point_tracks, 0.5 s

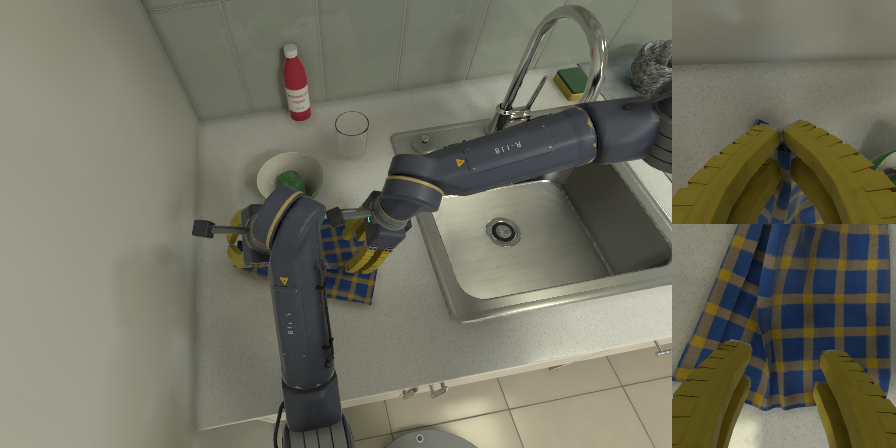R 39 56 750, -34 49 80, -6 -86 51, 53. L -183 38 700, -51 17 84, -9 -99 14, 1. Camera 719, -4 -51 -86
0: (380.0, 221.4, 0.655)
1: (355.7, 267.3, 0.732)
2: (352.5, 235.1, 0.769)
10: (259.8, 234.3, 0.599)
11: (237.9, 237.5, 0.701)
12: (238.5, 248.8, 0.698)

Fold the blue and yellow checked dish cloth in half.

0: (378.4, 229.4, 0.677)
1: (355.3, 273.1, 0.755)
2: (352.2, 242.0, 0.791)
10: (259.6, 234.3, 0.599)
11: (237.8, 236.9, 0.701)
12: (238.5, 249.6, 0.698)
